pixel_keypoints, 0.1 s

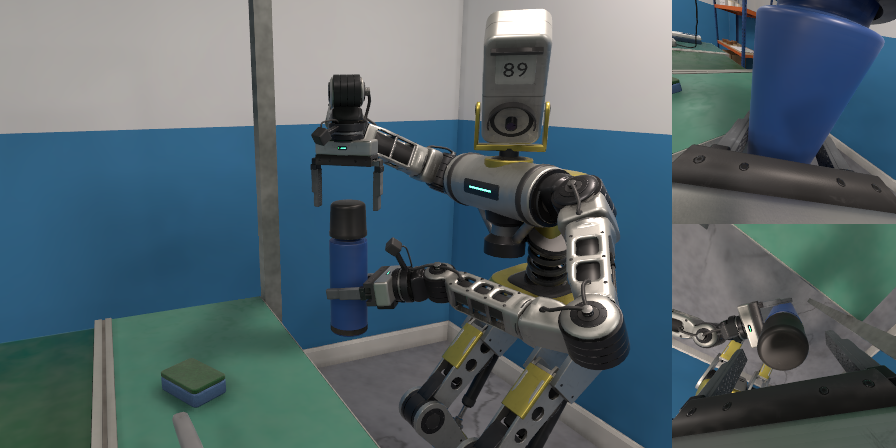R 21 -43 1038, 1 97 24, -94 -8 34, 110. L 9 128 1088, -91 8 41, 39 -22 89, 72. Camera 476, -1 -97 -24

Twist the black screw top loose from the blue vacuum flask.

R511338490541436482481429499 L563592481513586475499607481
